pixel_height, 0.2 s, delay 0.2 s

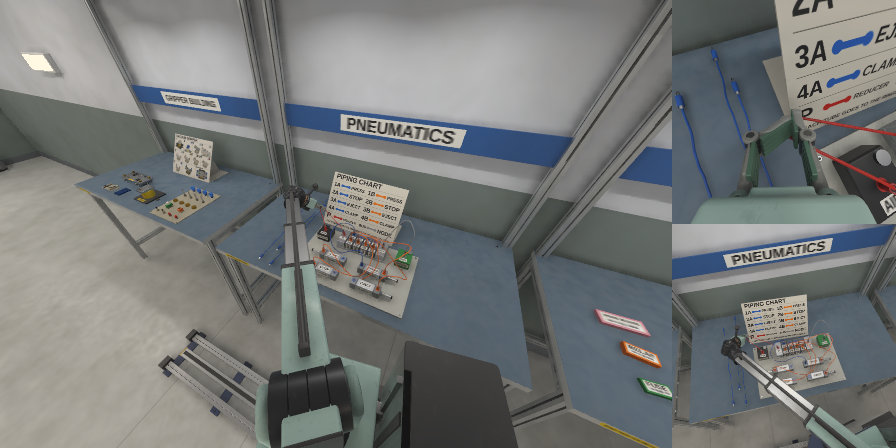R -86 759 1056, 60 67 44, 65 -8 -75, 17. Base. Camera 851, 0 64 77, 100 0 0

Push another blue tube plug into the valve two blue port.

R319206100498517507498 B501500501
